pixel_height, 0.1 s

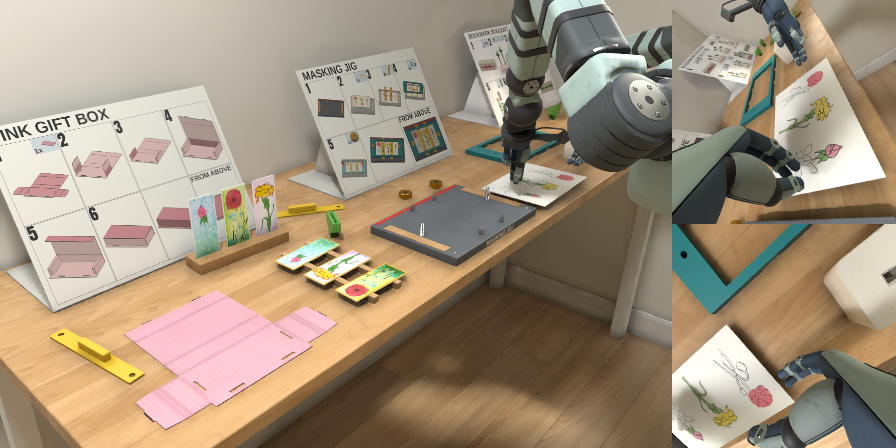R 566 464 1392, -63 34 -69, 23 94 25, 57, tips 13 5 105, 20 74 106, 5 74 105, -8 34 55. L 388 473 1233, 0 100 0, -22 0 -98, 4, tips 12 -31 105, 20 -48 105, 5 -48 105, -8 -34 55. Base. Camera 531, 0 43 90, 100 0 0

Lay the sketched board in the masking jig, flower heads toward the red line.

R572149065500500500501t500500500i500500500m500500500r500500501 L515184038500500500501t500501500i500500500m500500500r500500500 B500500500
